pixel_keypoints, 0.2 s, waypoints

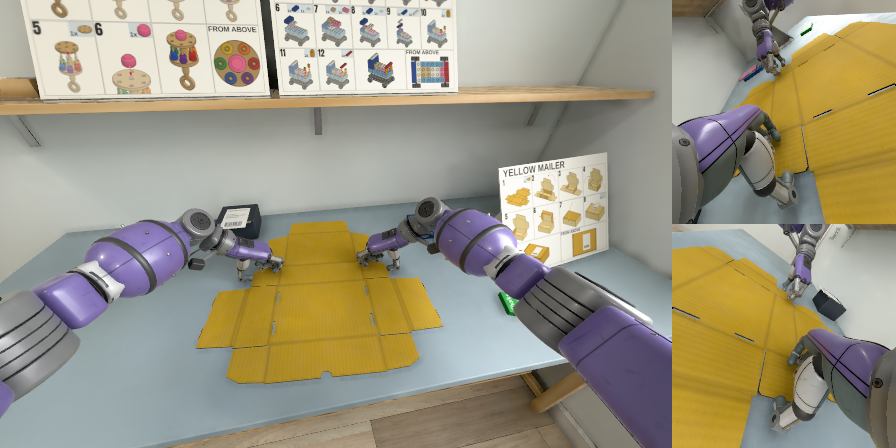R 116 128 646, -6 81 59, -98 -15 10, 33, tips 14 13 108, 16 78 108, 6 43 74, -10 40 66. L -200 146 622, 6 80 60, -93 26 -25, 33, tips 15 -13 108, 16 -78 107, 6 -43 74, -10 -40 66. Base. Head -6 35. Camera 479, 0 -81 -58

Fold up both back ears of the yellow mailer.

R545516497543566498530562496t501503499i500501500m500500499r500501500 L418528499422580501438572497t501498499i500500500m500500500r500500500 B500500500
